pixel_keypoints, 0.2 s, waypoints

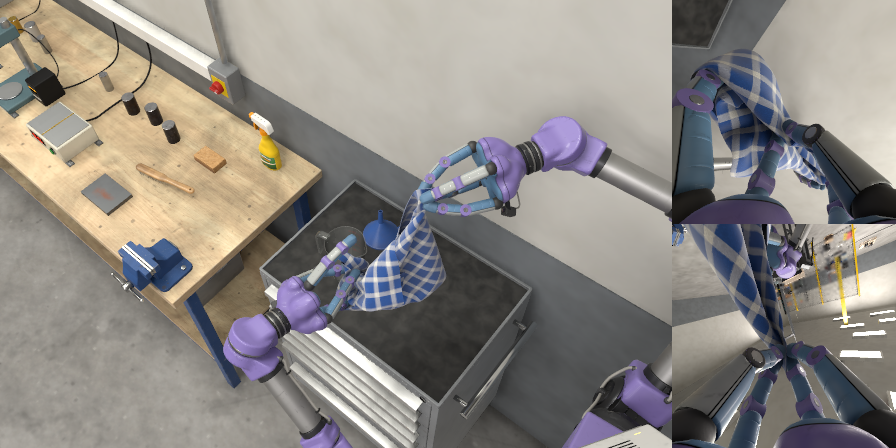R 176 -51 1174, -93 37 -1, -4 -12 -99, 0, tips 0 -9 181, 14 2 182, 2 10 183, -12 -2 181. L 28 108 1382, 77 -49 41, -64 -60 48, 0, tips 0 10 182, 113 0 178, 0 -9 183, -116 0 177. Camera 1640, -7 -59 -81

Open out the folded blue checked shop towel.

R656415487595449485596447485t500518489i475497485m498474485r523503486 L474635522515590520521599520t500480489i503500499m500526485r500500500
